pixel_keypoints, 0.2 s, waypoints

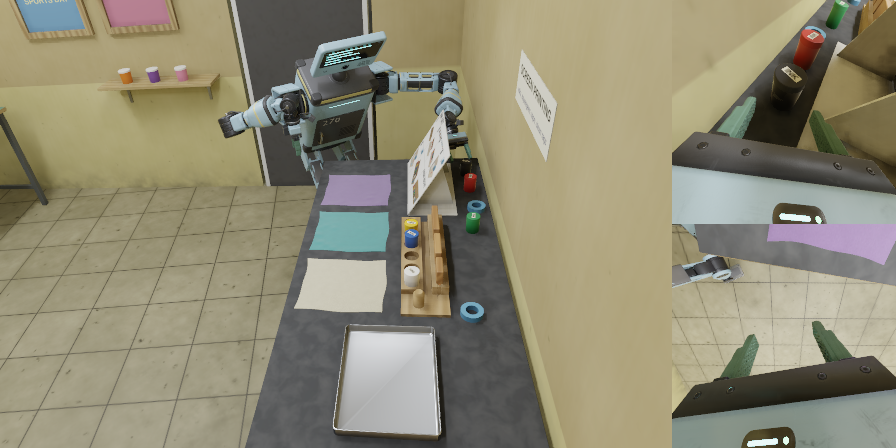R -172 -329 2124, 9 81 58, 25 55 -80, 76. L 555 -292 2161, 21 89 -41, -98 18 -11, 76. Base. Camera 1112, -9 -81 -58

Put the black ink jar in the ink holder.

R456348500 L614368500 B500500500
